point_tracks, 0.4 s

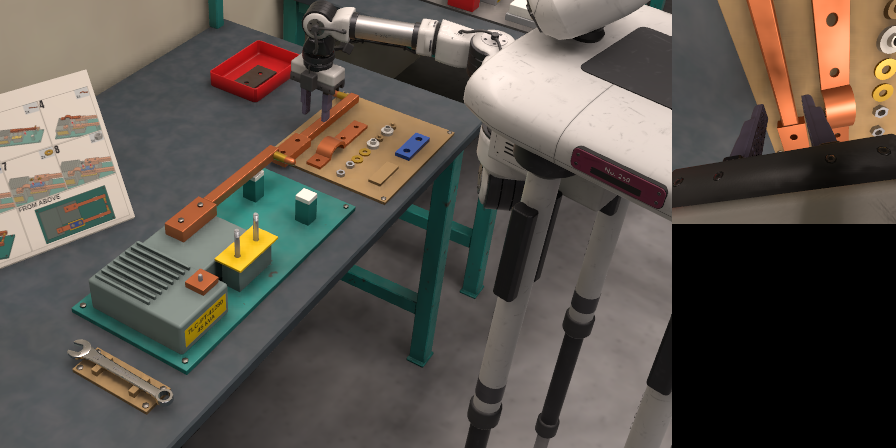R -45 -249 2083, -6 77 63, 84 38 -38, 40. Base. Camera 2044, 5 -77 -63
0: (317.1, 63.1, 2.006)
1: (303.5, 106.3, 2.094)
2: (326.2, 115.2, 2.071)
base: (0.000, 0.000, 0.000)

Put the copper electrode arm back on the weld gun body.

0: (317.0, 64.9, 2.010)
1: (303.3, 107.8, 2.097)
2: (325.9, 116.8, 2.074)
